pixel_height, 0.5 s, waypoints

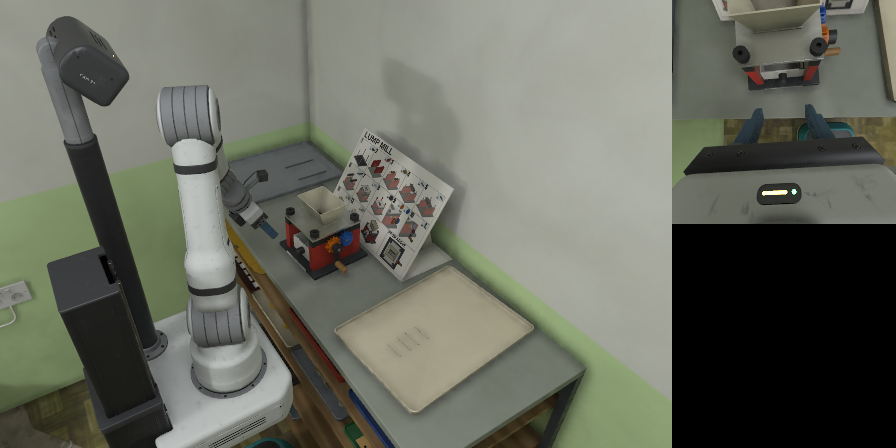R -188 850 1127, 42 86 29, 57 0 -82, 60. Base. Camera 1018, 0 60 80, 100 0 0

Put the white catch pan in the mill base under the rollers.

done
